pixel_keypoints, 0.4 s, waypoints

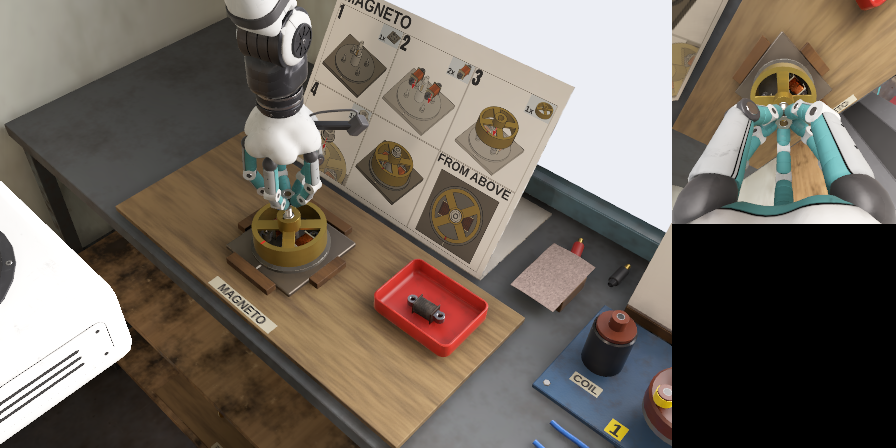R -68 -44 1018, 1 71 71, -82 41 -40, 16, tips 0 -16 146, 15 -5 147, 9 13 147, -10 13 146, -16 -5 147. Camera 817, -1 -70 -71

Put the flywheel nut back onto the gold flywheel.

R445355505457452502444462508t500505498i492503495m494494496r505494496l507504496
